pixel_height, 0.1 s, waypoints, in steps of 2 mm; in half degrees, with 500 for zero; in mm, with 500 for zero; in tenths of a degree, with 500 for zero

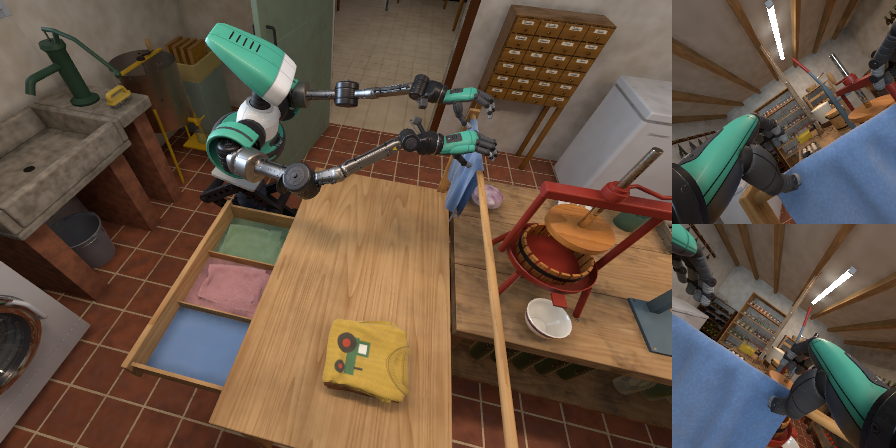R 438 540 722, 75 67 -3, 66 -74 -8, 50, tips 15 15 125, 21 79 126, 4 79 125, -13 80 122, -28 82 109. L 491 529 909, 69 67 -29, -63 74 21, 52, tips 15 -12 125, 21 -79 125, 4 -79 125, -12 -80 121, -28 -82 109. Base. Camera 1732, 4 76 64, 100 -5 0

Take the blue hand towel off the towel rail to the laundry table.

R478159594500500500499t500500500i500500500r500500500l500499500 L477121597501500501502t500502500i500501500m500501500r500500500l500500500 B500500500
